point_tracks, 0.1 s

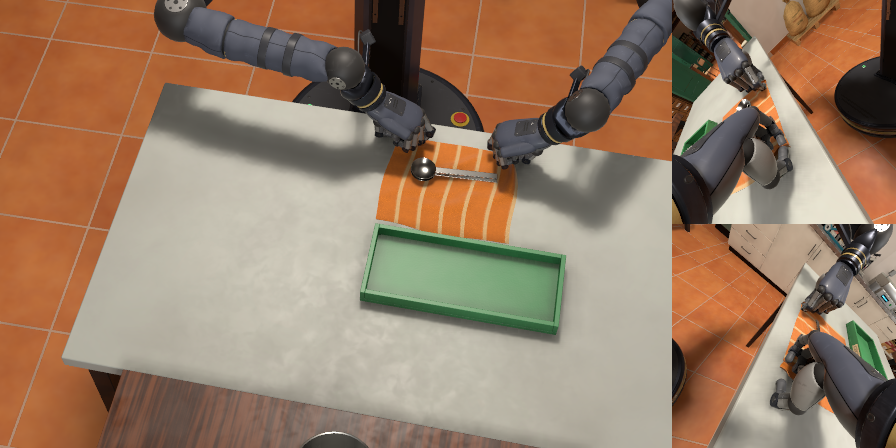R 124 -154 2029, 3 55 83, 97 18 -15, 17, tips 17 24 106, 17 69 107, 6 43 74, -10 40 66, -22 39 59. L 318 -116 2004, -2 55 84, 97 20 -11, 0, tips 17 -38 105, 19 -51 106, 7 -45 63, -10 -44 56, -22 -42 50. Base. Camera 1616, -1 -54 -84
0: (403.3, 98.4, 1.929)
1: (392.2, 138.4, 2.032)
2: (411.5, 141.7, 2.026)
3: (0.017, 0.024, 0.106)
4: (0.017, 0.069, 0.107)
5: (0.006, 0.043, 0.074)
6: (-0.010, 0.040, 0.066)
7: (-0.022, 0.039, 0.059)
10: (518.6, 118.7, 1.903)
11: (513.7, 160.7, 2.003)
12: (502.9, 158.6, 2.005)
13: (0.017, -0.038, 0.105)
14: (0.019, -0.051, 0.106)
15: (0.007, -0.045, 0.063)
16: (-0.010, -0.044, 0.056)
17: (-0.022, -0.042, 0.050)
base: (0.000, 0.000, 0.000)

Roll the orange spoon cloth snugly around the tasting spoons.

0: (403.1, 101.4, 1.936)
1: (391.9, 141.0, 2.039)
2: (411.3, 144.3, 2.033)
3: (0.016, 0.025, 0.107)
4: (0.017, 0.069, 0.108)
7: (-0.021, 0.039, 0.059)
10: (518.4, 120.8, 1.907)
11: (513.8, 162.4, 2.006)
12: (502.8, 160.3, 2.009)
13: (0.018, -0.045, 0.102)
14: (0.020, -0.046, 0.104)
15: (0.007, -0.044, 0.063)
16: (-0.010, -0.044, 0.055)
